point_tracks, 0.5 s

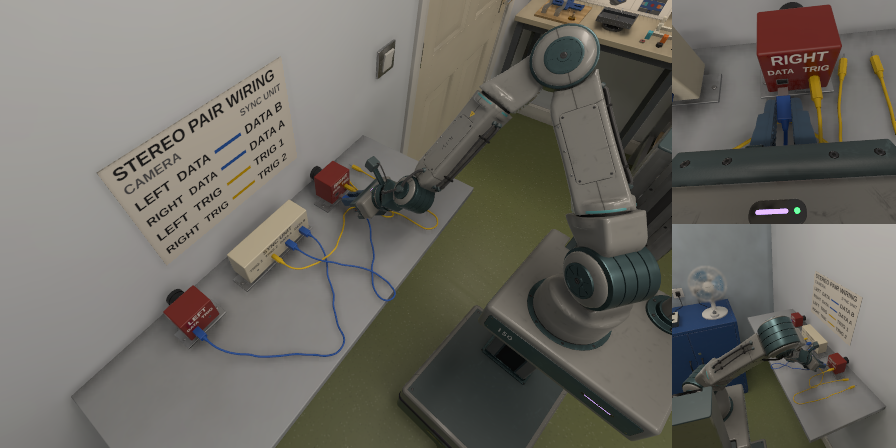R 36 -66 1003, -58 -1 81, 63 -63 45, 15. Base. Camera 821, -4 -61 -80
0: (379.9, 195.9, 0.906)
1: (344.7, 201.9, 0.996)
2: (352.9, 193.9, 1.011)
base: (0.000, 0.000, 0.000)

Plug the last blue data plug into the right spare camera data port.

0: (374.5, 192.5, 0.914)
1: (341.3, 197.4, 1.006)
2: (346.0, 192.9, 1.015)
